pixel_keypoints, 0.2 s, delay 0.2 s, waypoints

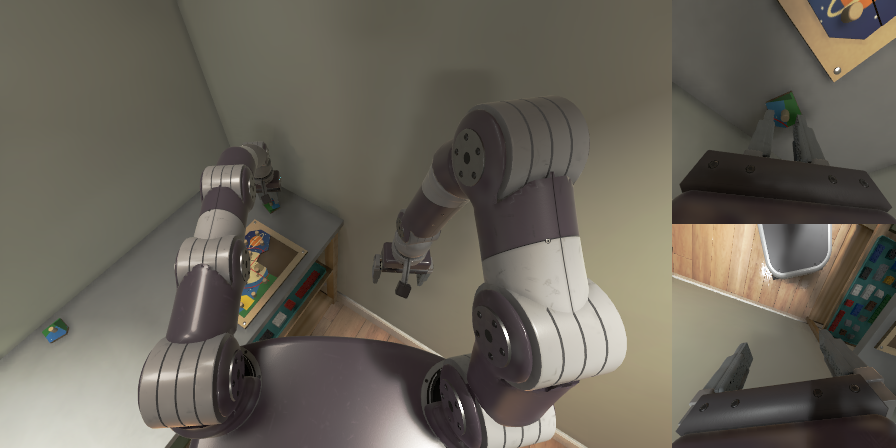R 146 127 734, 0 56 83, -100 -5 3, 94. L -218 -83 1024, -1 46 89, -100 6 -4, 29. Base. Camera 1602, 0 -56 -83

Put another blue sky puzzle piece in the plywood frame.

R570542500584580500536576500 L427433510425465509443464509 B500500499
